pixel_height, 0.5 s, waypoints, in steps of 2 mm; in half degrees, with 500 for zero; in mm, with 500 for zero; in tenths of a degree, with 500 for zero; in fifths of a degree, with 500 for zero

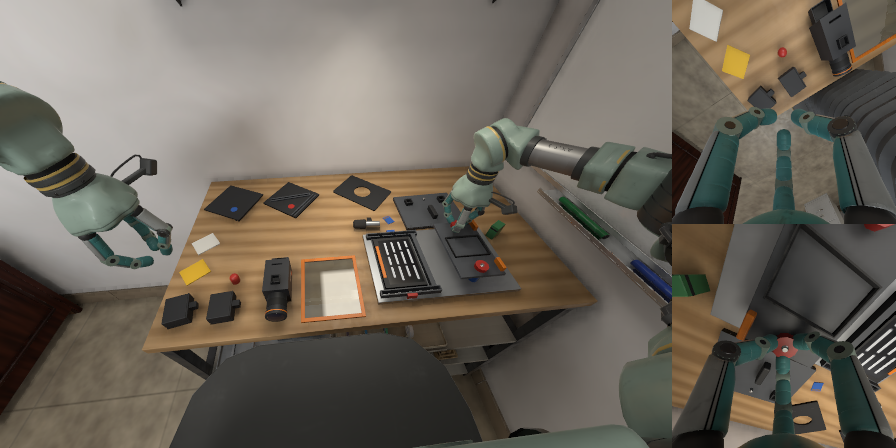R 333 484 470, 0 100 -1, -99 0 -10, 17, tips 0 -16 145, 15 10 146, -14 6 145. L -320 343 265, 18 98 2, 98 -18 10, 20, tips 0 18 147, 16 -9 147, -15 -9 147. Base. Head -6 46. Camera 1340, 0 72 69, 100 0 0

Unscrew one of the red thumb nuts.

R456222428500499500486t500506497i491494495m508497496 L153250499500500500499t500500500i500500500m500501500 B500500500 E500499
